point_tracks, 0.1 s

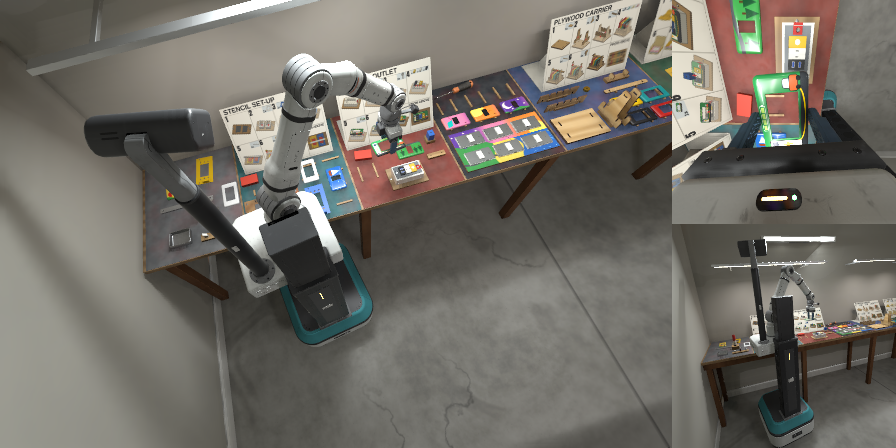R 200 -308 1259, 9 43 90, 35 83 -43, 69. Base. Camera 1226, -9 -43 -90
0: (389.2, 119.8, 1.151)
1: (382.5, 133.8, 1.278)
2: (392.3, 150.8, 1.239)
base: (0.000, 0.000, 0.000)

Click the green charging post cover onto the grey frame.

0: (405.9, 125.3, 1.172)
1: (399.2, 139.4, 1.297)
2: (406.7, 154.8, 1.261)
